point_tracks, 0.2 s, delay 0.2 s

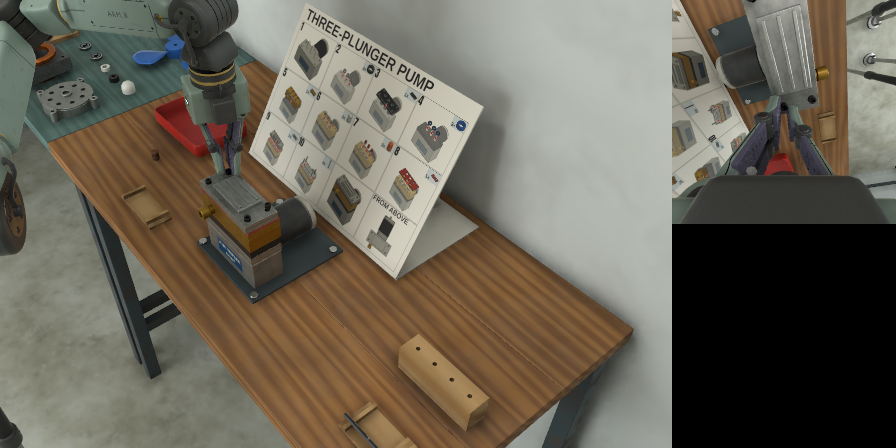R -170 -97 1072, 1 72 69, -92 27 -27, 8. Base. Camera 826, -1 -72 -69
0: (215.1, 93.7, 0.989)
1: (233.8, 157.7, 1.076)
2: (216.0, 162.3, 1.068)
base: (0.000, 0.000, 0.000)

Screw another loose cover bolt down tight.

0: (215.3, 94.2, 0.988)
1: (238.0, 156.4, 1.078)
2: (212.0, 164.6, 1.064)
